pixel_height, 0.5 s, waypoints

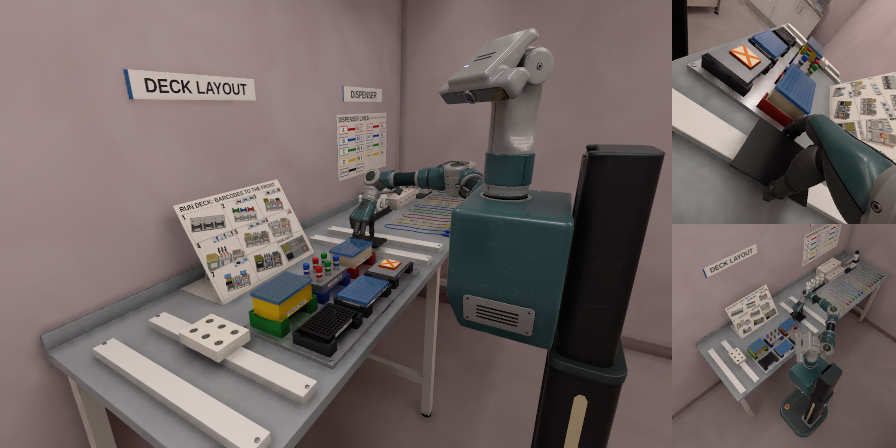R 92 438 1179, 0 100 0, -54 0 -84, 81, tips 15 -2 126, 23 94 126, 6 95 126, -10 41 59, -21 40 54. Base. Camera 489, -1 30 95, 100 4 0

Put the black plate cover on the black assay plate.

R365232077500500500485t500519502i499490501m500490500r499502498l500501499 B500500500
